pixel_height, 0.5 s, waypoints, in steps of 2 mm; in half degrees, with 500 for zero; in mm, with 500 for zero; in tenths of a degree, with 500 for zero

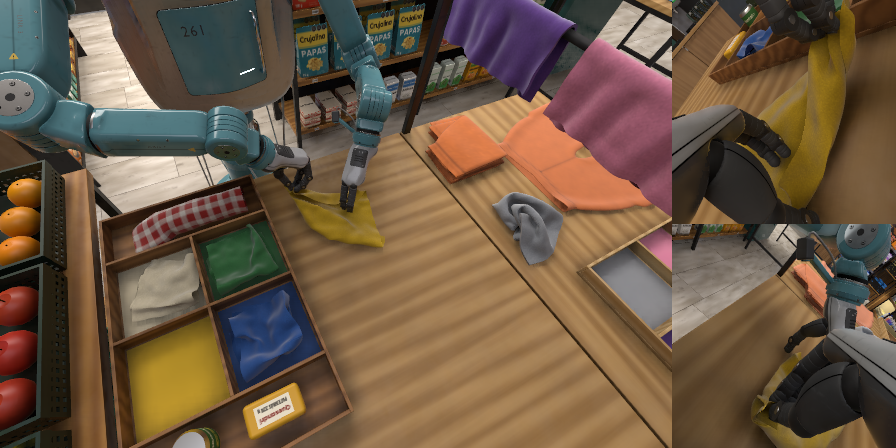R -78 547 451, 0 100 0, 91 0 42, 0, tips 12 42 123, 17 53 125, 3 52 124. L 60 611 475, 0 100 0, 24 0 97, 60, tips 15 -10 124, 21 -84 125, 4 -84 125. Base. Camera 1379, 3 85 53, 100 -4 0

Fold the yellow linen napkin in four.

R292183416500500500501t507522491i502485493m501493496 L349190384500499500501t500500500i501500500m500501500 B500500500
